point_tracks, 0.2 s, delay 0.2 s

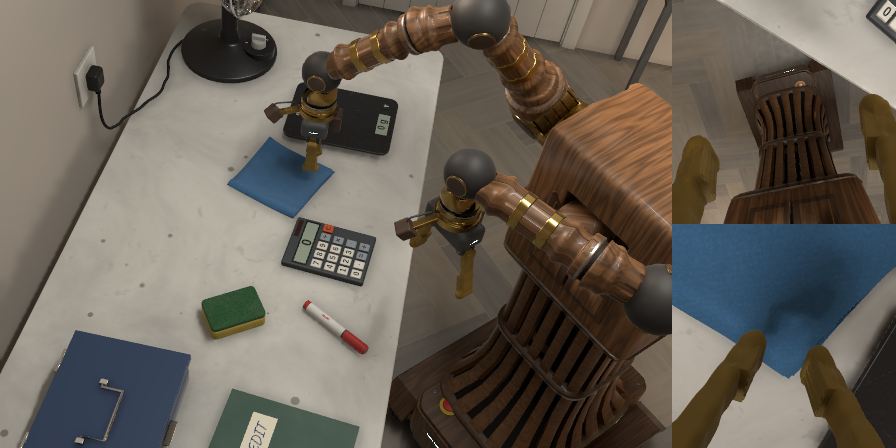R -45 -130 1629, -10 63 77, 14 -75 64, 28. L 165 63 1330, -9 63 77, -56 -67 48, 100. Camera 1965, 10 -63 -77
0: (317.0, 109.2, 1.537)
1: (309.8, 164.1, 1.614)
2: (313.6, 146.7, 1.644)
10: (455.6, 214.0, 1.238)
11: (416.8, 237.2, 1.359)
12: (464.5, 290.2, 1.301)

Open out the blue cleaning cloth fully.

0: (329.6, 105.9, 1.541)
1: (326.5, 160.7, 1.620)
2: (320.8, 143.0, 1.648)
10: (455.8, 214.0, 1.238)
11: (416.9, 237.3, 1.359)
12: (464.6, 290.3, 1.301)
